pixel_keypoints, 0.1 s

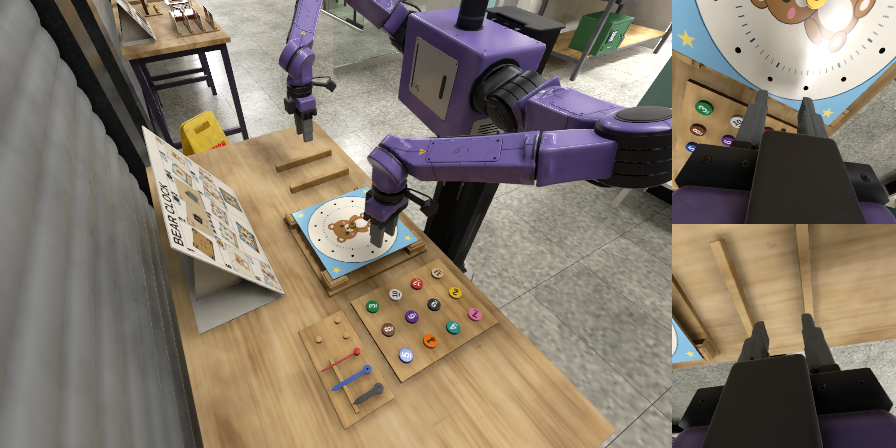R -94 -271 963, 2 69 72, -47 -63 62, 40. L 108 26 741, 2 68 73, 67 -55 50, 37. Base. Camera 646, -2 -69 -73

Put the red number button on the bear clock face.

R464305500 L560467482556511490552539477 B500500500
